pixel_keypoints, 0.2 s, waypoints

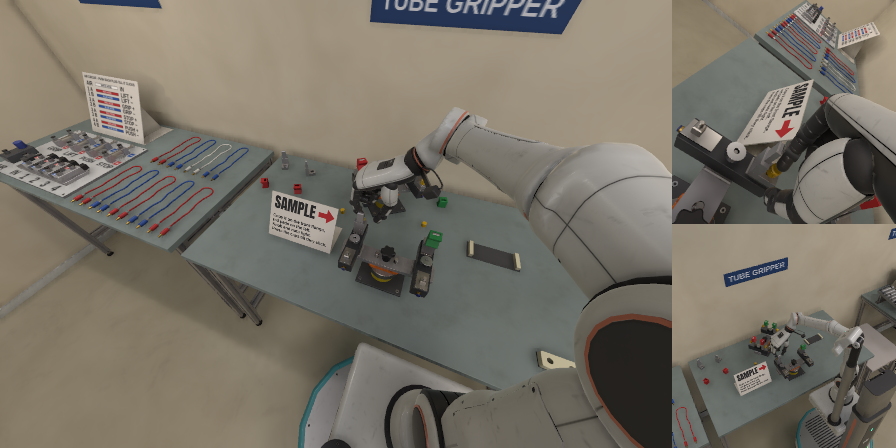R 95 -25 642, -1 64 77, -93 -30 24, 11, tips 21 43 177, 22 89 177, 9 62 106, -14 57 93, -30 55 84. Base. Camera 644, 0 -65 -76

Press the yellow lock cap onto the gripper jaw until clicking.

R538441513539493508526487512t500500500i499500500m500500500r500500500l500500500 B500500500
